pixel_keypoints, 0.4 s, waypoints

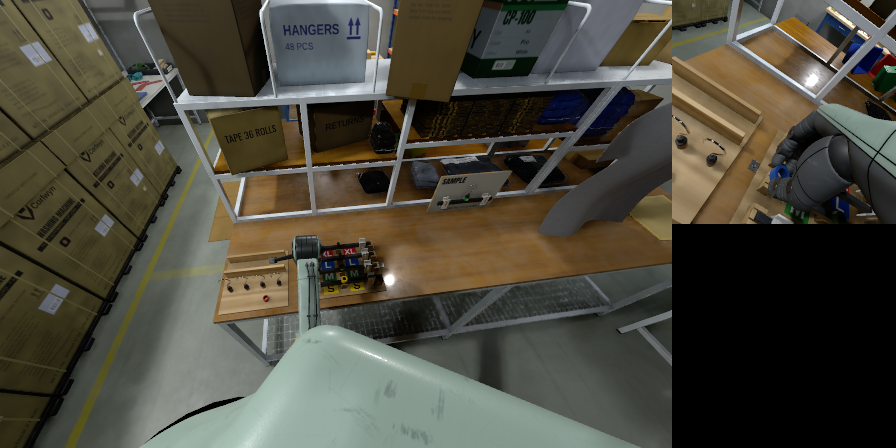R -133 156 875, -7 75 66, -13 -67 73, 14, tips 20 39 149, 31 71 149, 8 73 150, -13 51 67. Base. Head -69 49. Camera 911, 0 -66 -75

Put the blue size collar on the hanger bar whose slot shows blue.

R502499591499537580498532568t501516495i499495498m500490496r500500500 B500500500
